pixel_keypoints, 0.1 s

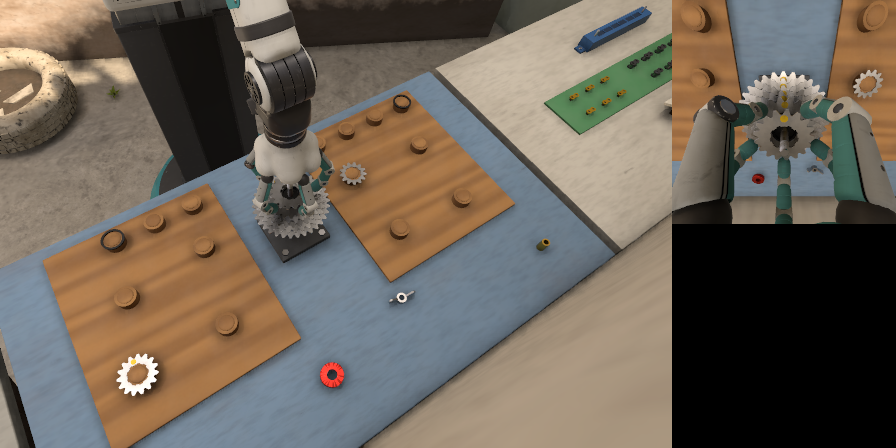R -79 -59 737, -5 47 88, 93 34 -13, 71, tips 0 -44 146, 42 -14 146, 25 35 146, -25 35 146, -41 -13 146. Base. Camera 770, 5 -47 -88

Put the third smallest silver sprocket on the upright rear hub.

R450384505434438503474459506t500502500i497501499m499498500r502498500l502501500 B500500500
